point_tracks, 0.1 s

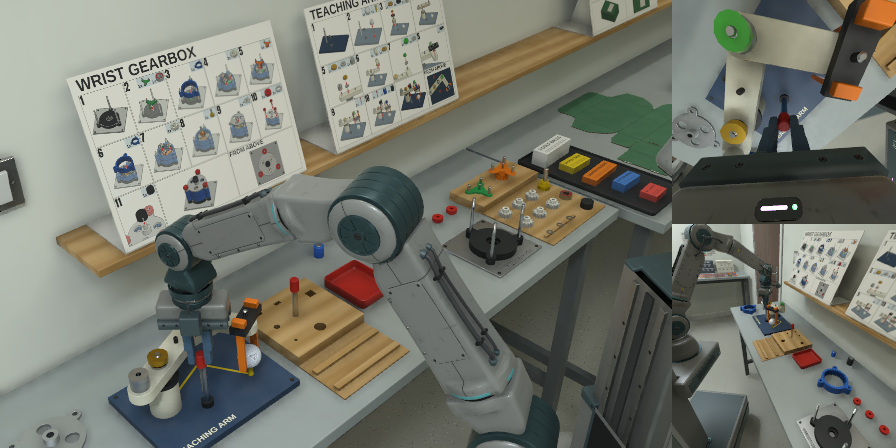R -227 219 1261, 1 85 52, 100 -1 0, 16. Base. Camera 989, 0 -84 -54
0: (191.4, 296.7, 1.198)
1: (188.3, 354.4, 1.261)
2: (210.1, 354.2, 1.260)
base: (0.000, 0.000, 0.000)

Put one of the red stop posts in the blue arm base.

0: (191.5, 298.9, 1.200)
1: (193.4, 356.2, 1.263)
2: (205.4, 356.1, 1.263)
